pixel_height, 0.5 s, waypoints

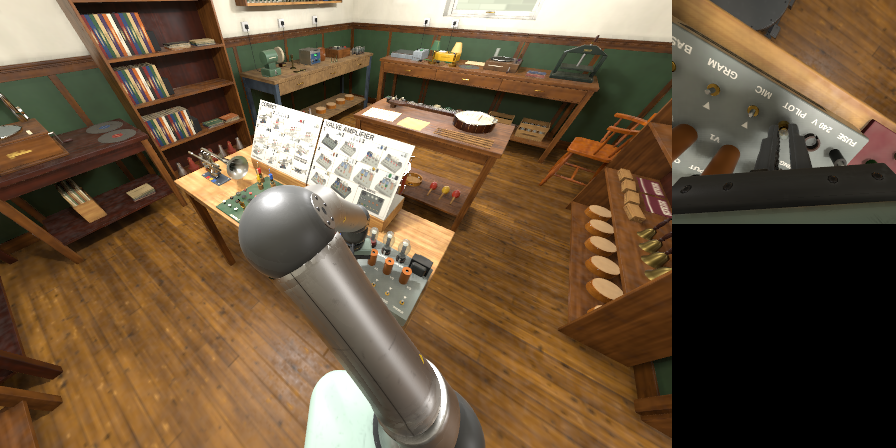R 47 636 422, -1 100 0, -100 -1 2, 10. Head 5 46. Camera 718, 0 72 70, 100 0 0

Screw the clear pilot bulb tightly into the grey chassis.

R349265083500483500510 E499500
